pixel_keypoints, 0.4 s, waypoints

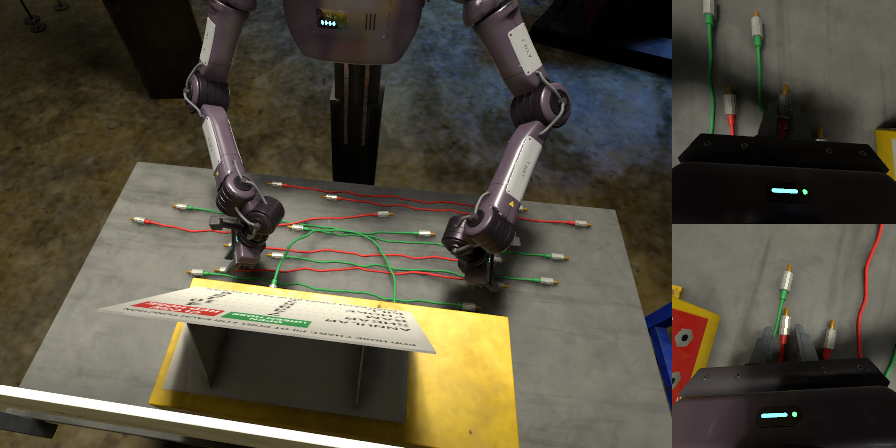R -262 96 1028, -53 55 65, -19 -82 53, 28. L 379 140 995, 56 56 61, -25 81 -52, 16. Base. Camera 956, -1 -54 -84

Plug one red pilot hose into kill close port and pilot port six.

R411522521393571519391546519 L638547500655591504656580496
